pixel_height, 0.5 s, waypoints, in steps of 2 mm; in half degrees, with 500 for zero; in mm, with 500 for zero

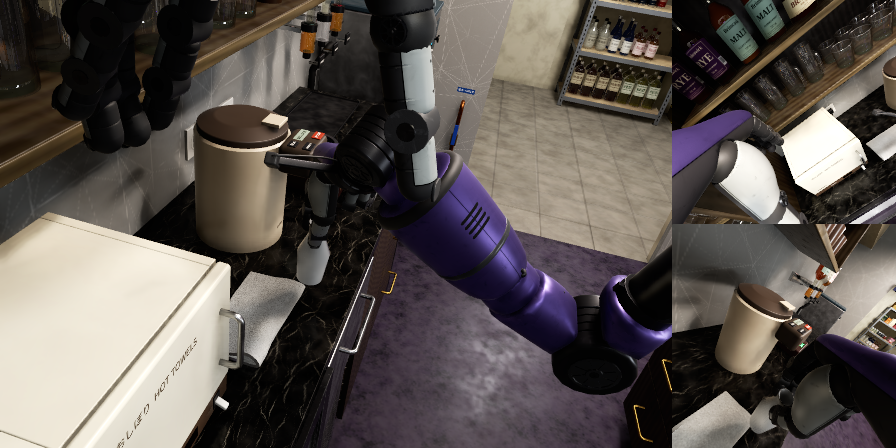R 33 580 876, -11 98 15, 0 -15 99, 19, tips 26 58 217, 41 100 219, 11 105 219, -17 75 98, -39 73 89. L -21 164 356, 0 100 0, 96 0 -28, 168, tips 26 18 216, 37 -182 218, 7 -183 219, -22 -184 213, -49 -181 180. Camera 1671, 7 54 84, 99 -12 0

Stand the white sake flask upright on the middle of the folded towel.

R272243543498478500485t501514496i499494498m500493497r500500500l501500500 L275136754
